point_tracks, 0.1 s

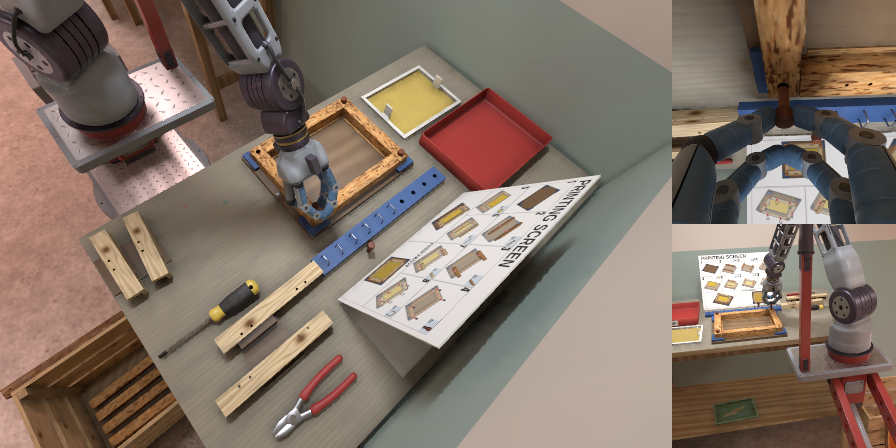R -33 -32 673, 26 73 63, 76 -56 34, 9, tips 18 -12 146, 18 13 146, -18 4 145, -18 -5 145. Base. Camera 1505, 10 -43 -90
0: (299.2, 156.7, 0.597)
1: (313.2, 211.3, 0.668)
2: (324.2, 203.6, 0.678)
3: (0.018, -0.012, 0.146)
4: (0.018, 0.013, 0.146)
5: (-0.018, 0.004, 0.145)
6: (-0.018, -0.005, 0.145)
base: (0.000, 0.000, 0.000)

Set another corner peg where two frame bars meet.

0: (299.0, 157.8, 0.601)
1: (314.7, 210.8, 0.673)
2: (322.3, 205.4, 0.680)
3: (0.018, 0.013, 0.132)
4: (0.018, -0.023, 0.124)
5: (-0.018, -0.029, 0.122)
6: (-0.018, 0.029, 0.122)
